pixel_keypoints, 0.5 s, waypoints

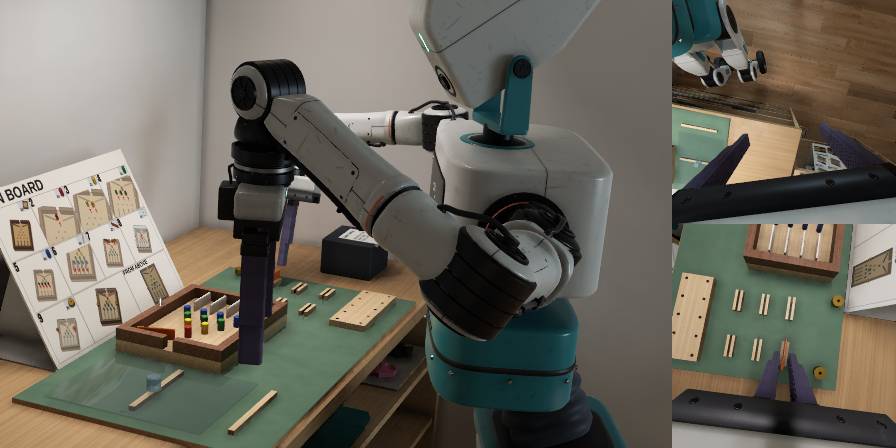R -118 67 2186, -15 99 3, -93 -16 33, 17. L -86 112 1211, -7 96 27, -2 27 -96, 128. Base. Camera 733, 7 -96 -27

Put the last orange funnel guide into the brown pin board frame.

R448479503448572503431567503 L425494500 B500500500
